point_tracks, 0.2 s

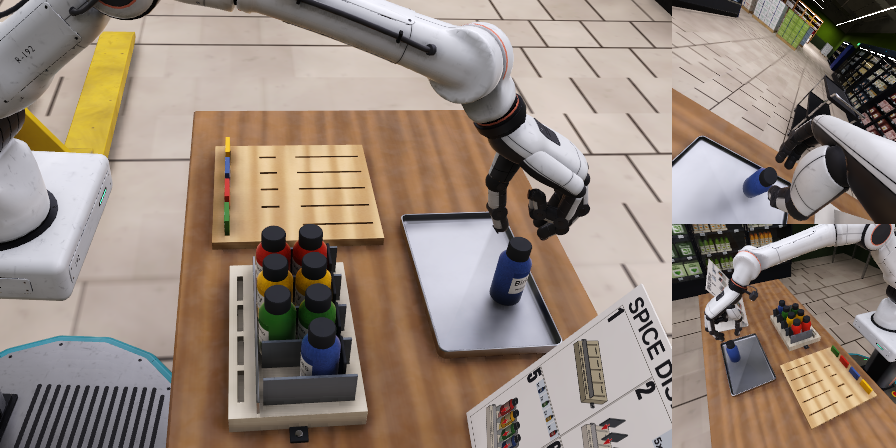R 272 -4 1017, -7 76 64, 100 4 6, 40, tips 21 36 177, 34 97 178, 9 97 178, -14 57 94, -30 55 84. Base. Camera 1644, 6 -76 -65
0: (544.0, 152.1, 0.939)
1: (502.1, 219.7, 1.015)
2: (542.4, 221.3, 1.018)
3: (0.021, 0.036, 0.177)
4: (0.034, 0.097, 0.178)
5: (0.009, 0.097, 0.178)
6: (-0.014, 0.057, 0.094)
7: (-0.030, 0.055, 0.084)
base: (0.000, 0.000, 0.000)

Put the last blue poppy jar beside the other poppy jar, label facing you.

0: (544.2, 163.6, 0.953)
1: (503.5, 229.7, 1.028)
2: (542.6, 229.5, 1.034)
6: (-0.014, 0.057, 0.093)
7: (-0.030, 0.056, 0.084)
